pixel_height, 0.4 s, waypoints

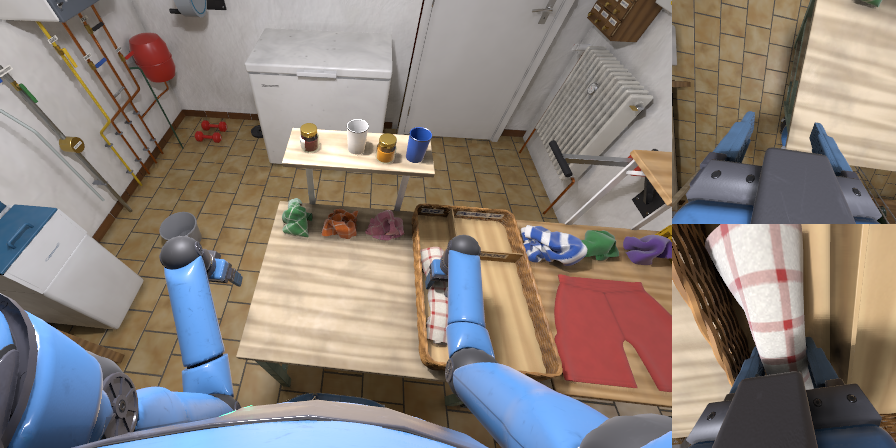R 329 874 389, 0 100 0, 100 0 -9, 57. L -313 744 348, 3 98 21, 99 0 -10, 80. Base. Head 6 54. Camera 918, 0 81 58, 100 0 0

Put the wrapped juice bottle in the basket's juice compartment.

R437285039500500500492 L222278174 B500500500
